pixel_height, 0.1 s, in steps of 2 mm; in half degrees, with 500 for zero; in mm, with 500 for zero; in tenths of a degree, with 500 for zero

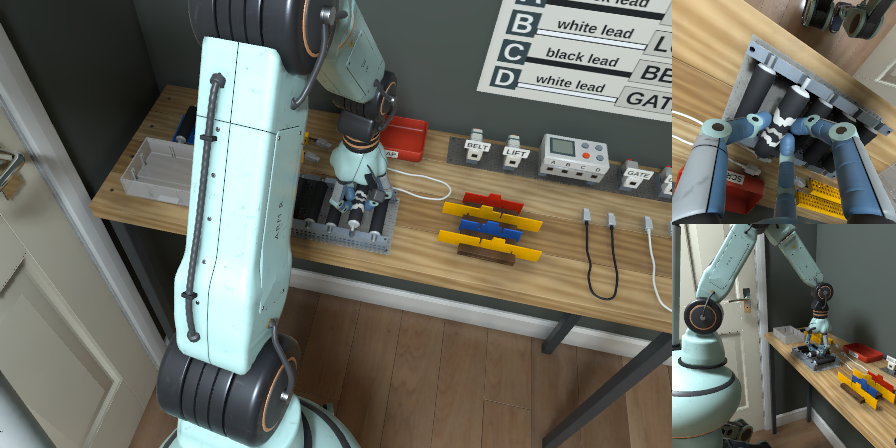R 56 762 633, 0 100 0, -98 0 22, 20, tips 0 -24 146, 11 10 142, -10 10 143. Base. Camera 1612, 2 80 61, 100 -3 0

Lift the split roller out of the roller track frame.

R349191437500500500485t500512495i496494497m506493496 B500500500
